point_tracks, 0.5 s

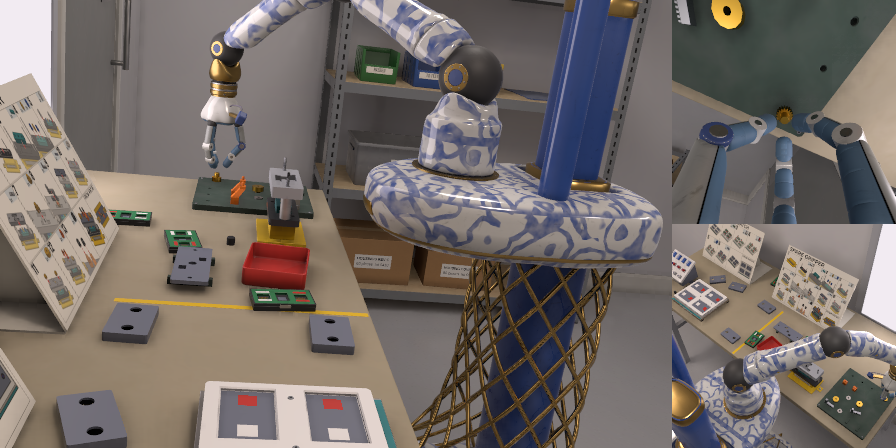R -268 -144 1691, -12 95 28, -99 -8 -12, 19, tips 0 -17 146, 15 9 147, -15 9 146. Base. Camera 426, 12 -95 -29
0: (221.4, 107.4, 1.658)
1: (226.2, 160.7, 1.694)
2: (208.9, 159.1, 1.689)
3: (0.000, -0.017, 0.146)
4: (0.015, 0.009, 0.147)
5: (-0.015, 0.009, 0.146)
base: (0.000, 0.000, 0.000)

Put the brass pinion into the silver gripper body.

0: (220.4, 117.8, 1.663)
1: (222.7, 170.3, 1.700)
2: (210.2, 169.1, 1.697)
3: (0.000, -0.012, 0.146)
4: (0.009, 0.005, 0.147)
5: (-0.011, 0.007, 0.146)
